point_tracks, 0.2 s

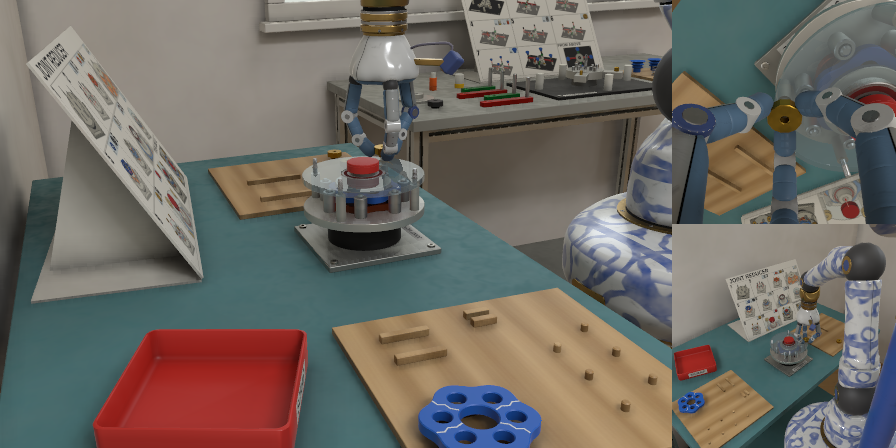R 64 -104 963, 2 93 36, -77 24 -58, 20, tips 0 -18 146, 17 8 146, -15 9 146. Base. Camera 361, -3 -93 -36
0: (382.7, 55.3, 0.920)
1: (393.2, 143.2, 0.974)
2: (371.5, 148.5, 0.951)
3: (0.000, -0.018, 0.146)
4: (0.017, 0.008, 0.146)
5: (-0.015, 0.009, 0.146)
base: (0.000, 0.000, 0.000)

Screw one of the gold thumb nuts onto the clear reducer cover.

0: (382.9, 54.7, 0.919)
1: (391.4, 144.7, 0.964)
2: (373.5, 145.8, 0.961)
3: (0.000, -0.007, 0.141)
4: (0.002, 0.002, 0.139)
5: (-0.001, -0.001, 0.138)
